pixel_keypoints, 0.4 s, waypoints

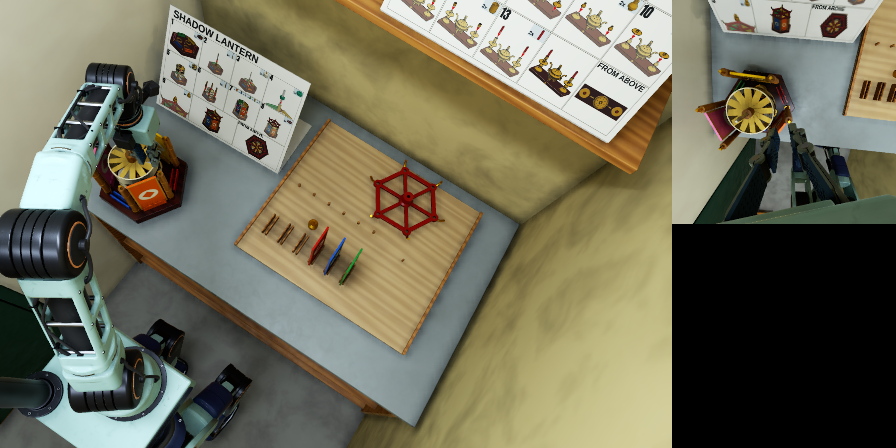R -429 -152 1136, -12 34 93, 98 21 5, 19. Base. Camera 1321, 12 -33 -93

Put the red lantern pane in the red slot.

R370407522367438520386447519 B500500500
